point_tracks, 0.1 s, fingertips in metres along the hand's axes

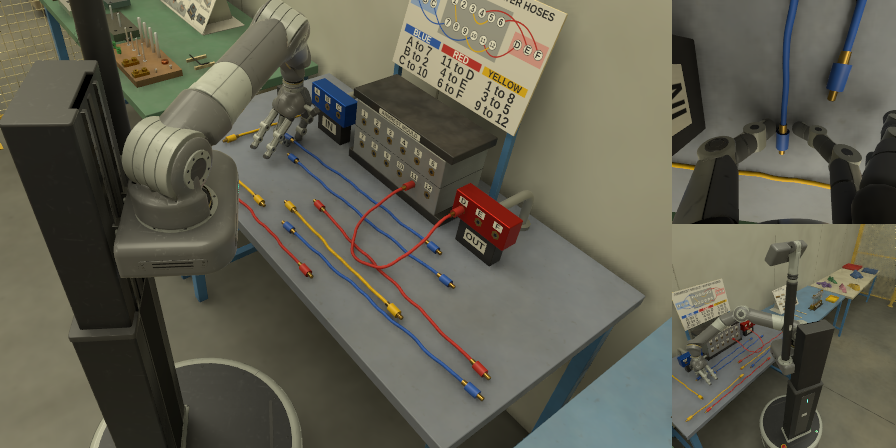R -132 -265 1778, -6 71 70, -72 46 -52, 22, tips 0 -23 176, 30 124 157, 0 22 177, -30 124 157. Base. Camera 1026, 5 -74 -67
0: (292.0, 102.9, 1.694)
1: (297.0, 133.9, 1.789)
2: (286.6, 139.1, 1.767)
3 thumb: (0.000, -0.023, 0.176)
4 index: (0.030, 0.124, 0.157)
5 middle: (0.000, 0.022, 0.177)
6 ring: (-0.030, 0.124, 0.157)
base: (0.000, 0.000, 0.000)

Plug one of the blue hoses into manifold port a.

0: (290.9, 104.5, 1.693)
1: (296.0, 135.1, 1.788)
2: (287.6, 139.7, 1.771)
3 thumb: (0.000, -0.018, 0.176)
5 middle: (0.000, 0.018, 0.178)
6 ring: (-0.030, 0.124, 0.158)
